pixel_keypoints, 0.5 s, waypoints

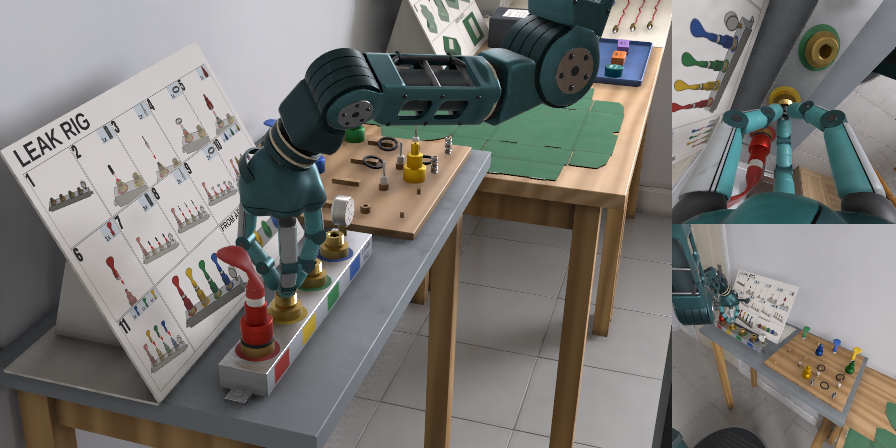R -58 62 1126, 0 90 43, 94 14 -30, 7, tips 0 -11 152, 11 7 152, -10 6 153. Base. Camera 605, 0 -90 -43

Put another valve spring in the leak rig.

R445435500432577502464585498t500491500i507504500m493504500 B500500500
